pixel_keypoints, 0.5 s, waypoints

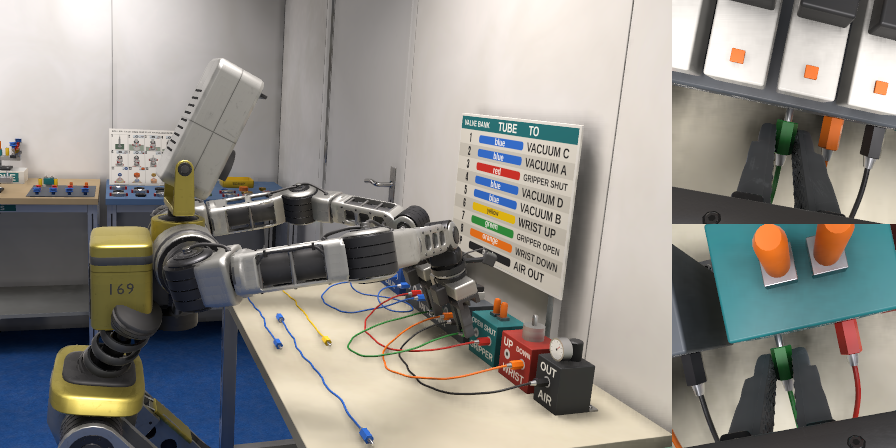R 265 215 1398, 29 91 29, 31 20 -93, 15. L 222 188 1525, 28 91 29, 29 21 -93, 15. Base. Camera 521, 6 -98 -19

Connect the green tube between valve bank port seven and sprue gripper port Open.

R620576503631651499638657506 L590552504606625507601620501 B500500500
